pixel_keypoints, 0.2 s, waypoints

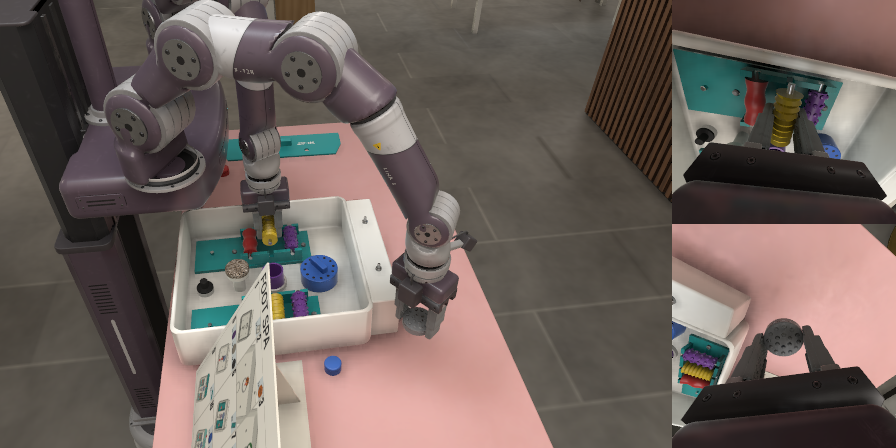R 137 160 912, 0 75 66, 74 45 -51, 51. L -144 13 1166, 0 75 66, 99 -10 11, 30. Base. Camera 1637, 0 -75 -66

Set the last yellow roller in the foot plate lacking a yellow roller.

R588567500565626497595655503 L428442501443507501423510501 B500500500
